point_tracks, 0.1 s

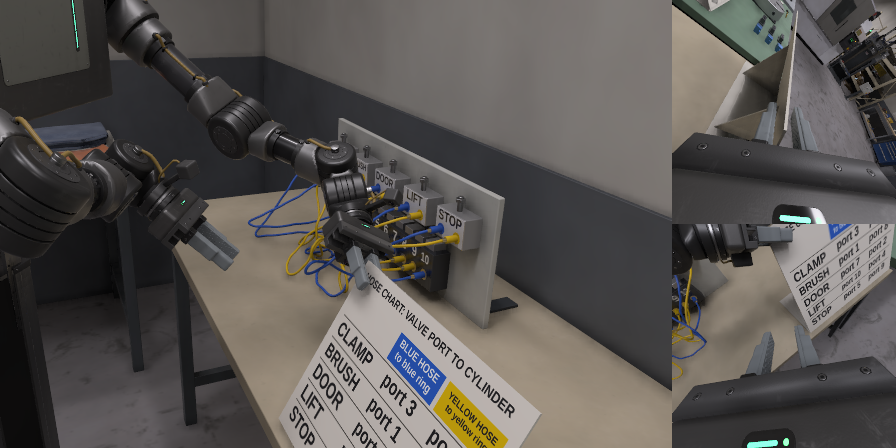R -174 51 1012, 74 64 18, -9 37 -93, 30. L 52 92 973, 17 68 -71, -78 -35 -52, 22. Base. Camera 687, 3 -93 -37
0: (166.5, 206.6, 0.990)
1: (230.0, 248.9, 1.035)
2: (222.1, 261.9, 0.989)
10: (354.1, 228.9, 1.059)
11: (358.8, 278.6, 0.962)
12: (379.1, 286.9, 0.984)
base: (0.000, 0.000, 0.000)

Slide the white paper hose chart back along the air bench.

0: (166.4, 206.9, 0.990)
1: (230.0, 249.2, 1.034)
2: (222.1, 262.3, 0.988)
10: (354.5, 229.3, 1.057)
11: (364.7, 281.4, 0.967)
12: (374.5, 285.3, 0.977)
